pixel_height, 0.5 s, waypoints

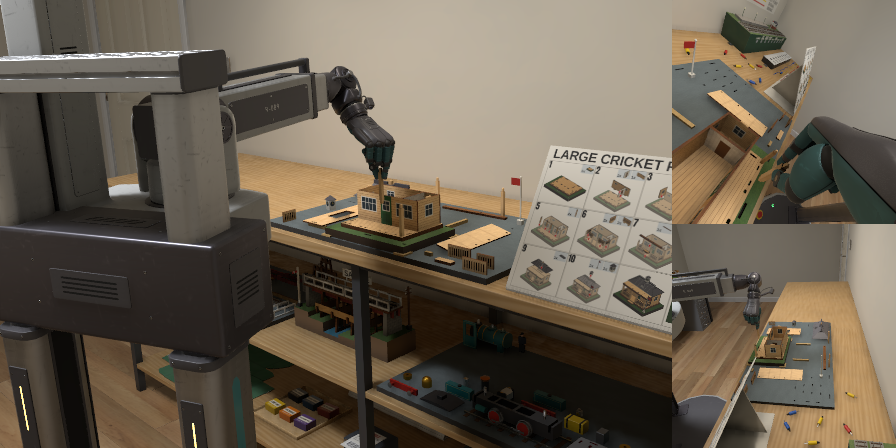R 84 369 1715, 1 100 1, 69 0 -73, 0, tips 15 38 122, 16 57 121, 7 32 74, -8 29 67, -17 31 59. Base. Camera 550, -1 27 96, 100 5 0

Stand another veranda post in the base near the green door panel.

R377198123499501500500t501507498i500496499m500500500r500500498l501500501 B500501500
